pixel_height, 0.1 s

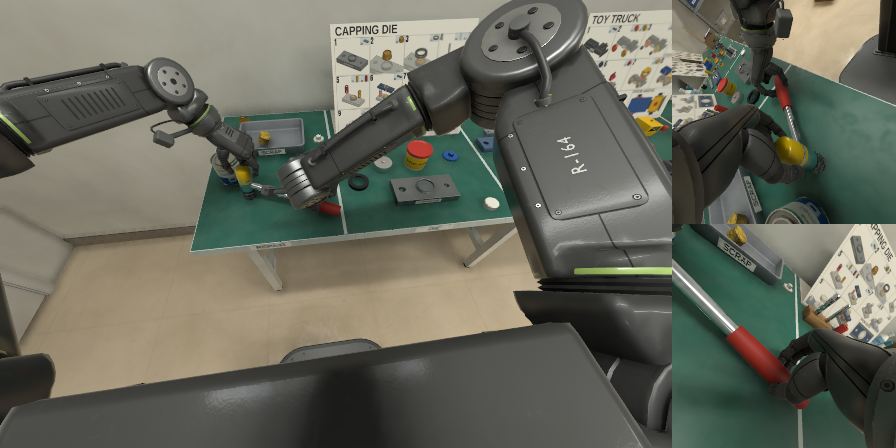R -44 451 359, 0 100 1, 22 0 97, 22, tips 12 21 104, 19 56 105, 5 55 105, -9 36 47, -18 35 42. L -221 382 397, -17 98 7, -98 -17 5, 27, tips 12 -12 105, 13 -66 105, 5 -37 62, -8 -34 54, -18 -33 48. Base. Camera 480, 0 84 55, 100 0 0

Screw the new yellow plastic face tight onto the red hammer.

R318203026500500500485t501518495i499491497m500494498r500500500l500500500 L242171098506466498501t500500500i500500500m500500500r500500502l500500502 B500500500
